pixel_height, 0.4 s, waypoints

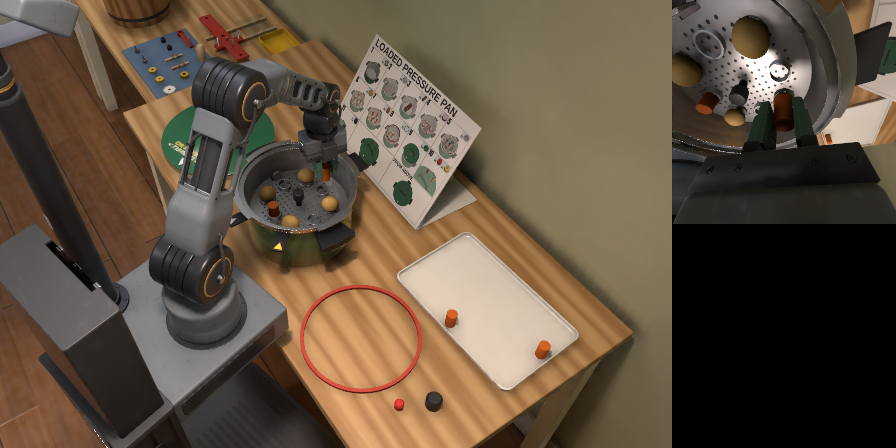R -29 1075 1052, 5 99 -11, 92 0 39, 23. Base. Camera 1254, 0 77 64, 100 0 0

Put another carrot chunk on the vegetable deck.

R321176143501500500495 B500500500
